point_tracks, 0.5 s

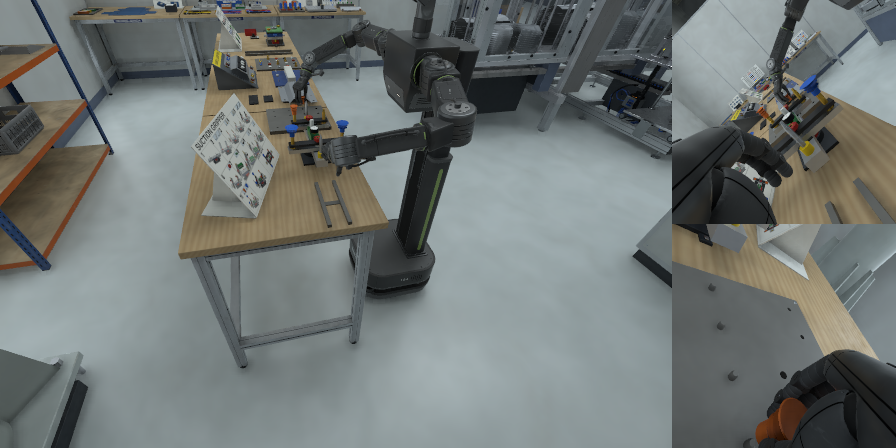R -182 -661 1682, -2 74 68, -59 54 -60, 13, tips 13 25 104, 20 51 105, 5 50 105, -8 35 47, -18 35 43. L 0 -185 981, -9 47 88, 22 87 -44, 52, tips 13 -7 105, 20 -71 106, 6 -72 105, -9 -34 55, -18 -33 50. Base. Camera 1595, 2 -74 -67
0: (299.9, 76.1, 1.601)
1: (303.1, 98.7, 1.692)
2: (299.1, 100.6, 1.672)
3: (0.013, 0.025, 0.104)
4: (0.020, 0.051, 0.105)
5: (0.005, 0.050, 0.105)
6: (-0.008, 0.035, 0.047)
7: (-0.018, 0.035, 0.043)
10: (338.9, 136.4, 0.876)
11: (337.4, 173.0, 0.965)
12: (332.4, 154.9, 0.997)
13: (0.013, -0.007, 0.105)
14: (0.020, -0.071, 0.106)
15: (0.006, -0.072, 0.105)
16: (-0.009, -0.034, 0.055)
17: (-0.018, -0.033, 0.050)
base: (0.000, 0.000, 0.000)

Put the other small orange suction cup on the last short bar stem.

0: (299.7, 73.1, 1.591)
1: (302.2, 96.4, 1.678)
2: (299.7, 97.5, 1.666)
3: (0.013, 0.036, 0.101)
4: (0.019, 0.047, 0.104)
5: (0.005, 0.044, 0.102)
10: (338.9, 136.5, 0.876)
11: (337.4, 173.0, 0.965)
12: (332.3, 154.8, 0.997)
14: (0.020, -0.072, 0.106)
16: (-0.009, -0.034, 0.056)
17: (-0.017, -0.033, 0.050)
